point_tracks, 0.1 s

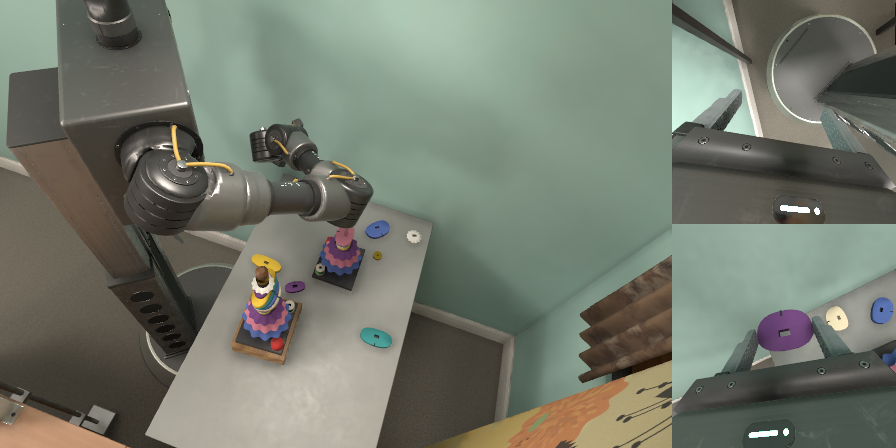R -113 -211 1284, 31 -8 95, 83 51 -23, 75. L -487 12 1478, 26 60 76, -67 68 -31, 110. Base. Camera 1967, 9 -53 -84
0: (279.4, 148.5, 1.171)
1: (284.1, 144.4, 1.295)
2: (309.9, 159.5, 1.273)
10: (173.6, 204.3, 1.387)
11: (177.8, 239.6, 1.458)
12: (207.1, 213.8, 1.498)
base: (0.000, 0.000, 0.000)

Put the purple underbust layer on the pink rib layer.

0: (286.4, 151.2, 1.129)
1: (287.6, 146.6, 1.252)
2: (315.2, 159.6, 1.236)
10: (173.5, 204.4, 1.387)
11: (177.7, 239.7, 1.458)
12: (207.0, 213.9, 1.498)
